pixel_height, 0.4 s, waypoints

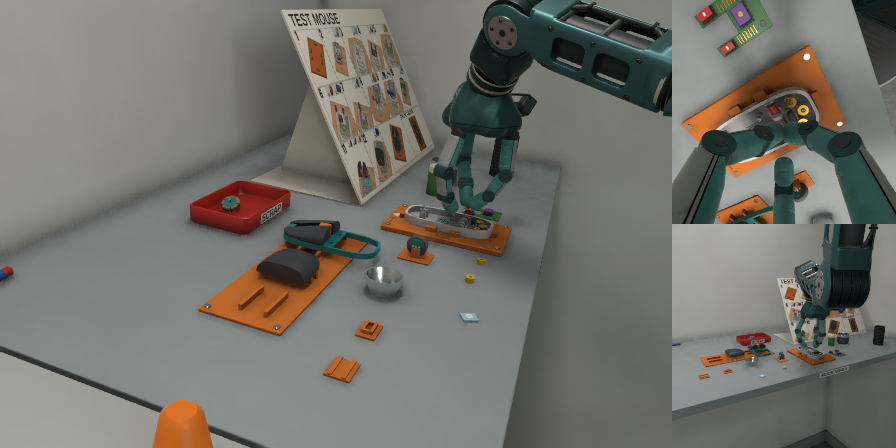R 201 253 751, 2 100 -2, 13 -2 -99, 16, tips 0 -9 152, 6 4 152, -28 16 152. Base. Camera 307, 3 38 93, 100 -8 0

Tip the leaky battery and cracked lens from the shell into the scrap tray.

R468197054500500500497t500501499i497498498m500500500
